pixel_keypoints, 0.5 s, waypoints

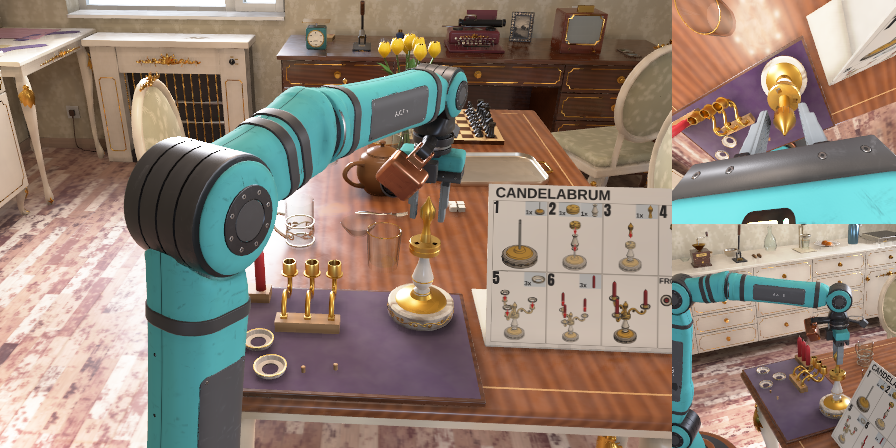R 167 -21 1123, 0 89 46, 95 14 -27, 40. Camera 730, 0 -89 -46

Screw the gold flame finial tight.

R595389500579488478601475522
